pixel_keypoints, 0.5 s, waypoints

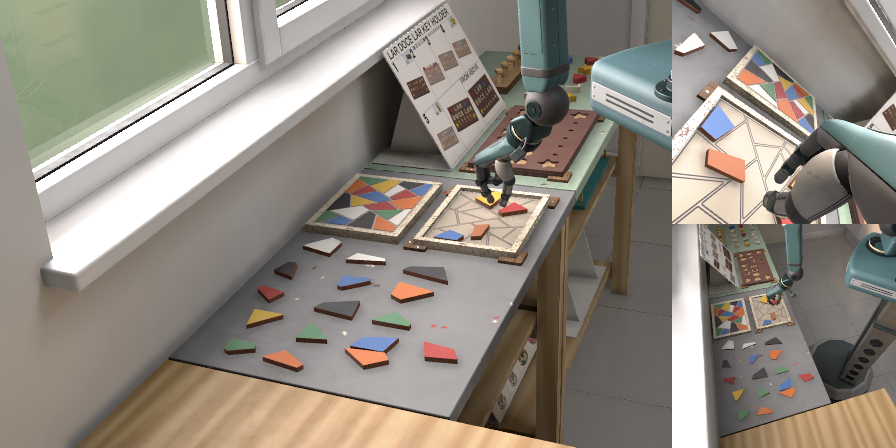R 306 -48 1860, 15 87 47, -72 -23 65, 4, tips 15 32 124, 16 60 124, 7 44 69. Base. Camera 866, -8 -89 -44

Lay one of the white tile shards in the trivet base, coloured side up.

R653384487661471489653468486t500508501i501494501m499500505 B500500500
